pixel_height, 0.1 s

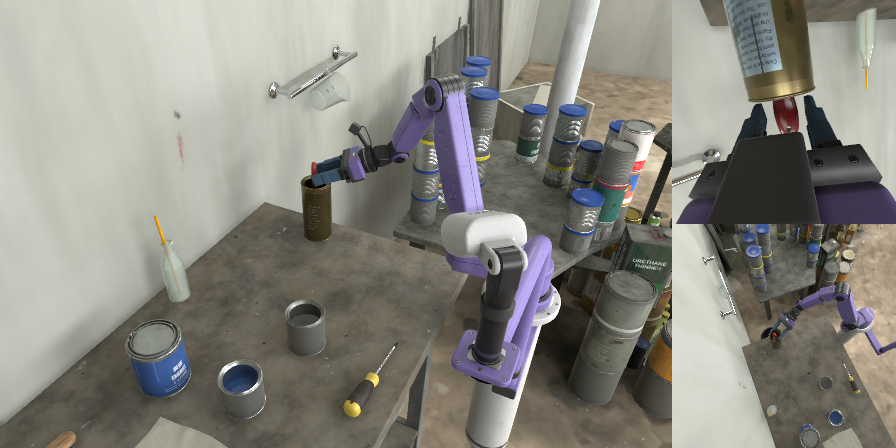R -56 709 1220, -94 34 7, -8 -1 -100, 50. Camera 902, -1 58 81, 100 2 0

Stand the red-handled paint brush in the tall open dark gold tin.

R318173194
